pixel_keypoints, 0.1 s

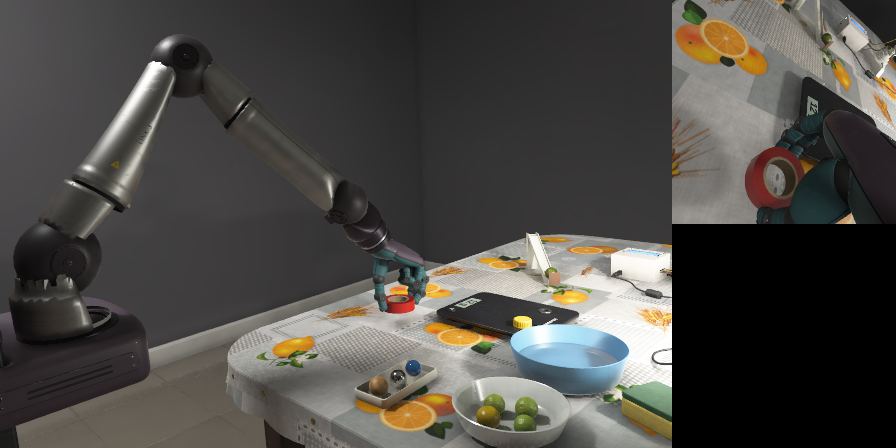R 122 146 1114, 7 98 19, 86 -15 48, 55, tips 15 10 124, 24 80 126, 6 81 125, -10 43 56, -22 42 51. Camera 1151, -6 -98 -18

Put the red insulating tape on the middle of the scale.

R573503494562600498587590491t501511499i499493500m500495499r500500500l501499501
